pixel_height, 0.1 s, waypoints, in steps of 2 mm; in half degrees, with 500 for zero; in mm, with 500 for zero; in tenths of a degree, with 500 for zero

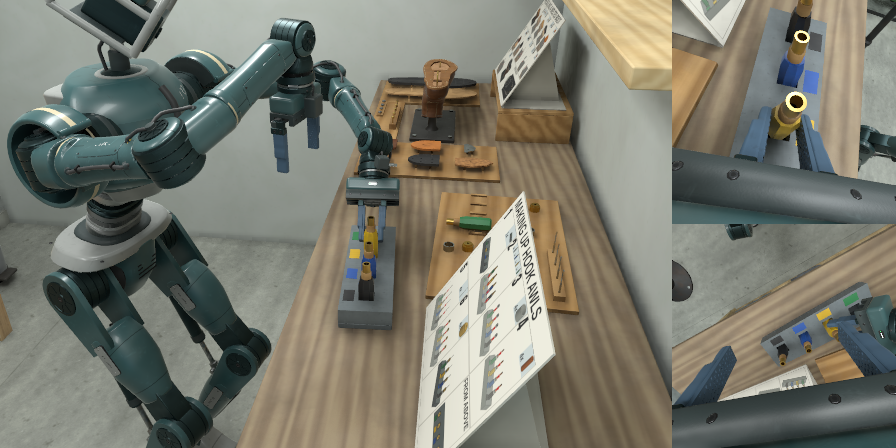R -77 451 1083, 0 100 0, 42 0 91, 110. L 60 662 1140, -7 70 -71, -99 0 10, 28. Base. Camera 1565, -1 48 87, 100 2 0

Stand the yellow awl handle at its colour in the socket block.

R298153557 L370241444501501498489 B500500500
